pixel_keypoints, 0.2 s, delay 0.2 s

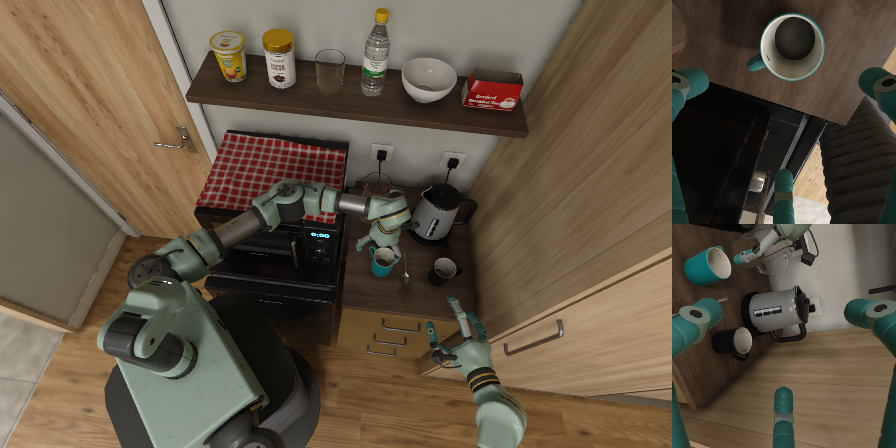R 280 221 815, -14 -62 77, 75 -58 -33, 101, tips 0 -58 147, 50 29 146, -51 29 146. L 143 67 1089, -2 42 91, 65 70 -31, 121, tips 0 68 146, 59 -35 146, -59 -34 147. Camera 1173, 3 -51 -86

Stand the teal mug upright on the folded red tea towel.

R641710494597658496642620493i500500500m500500500 L555517537564563533533515535t500500501i500500500m500500500
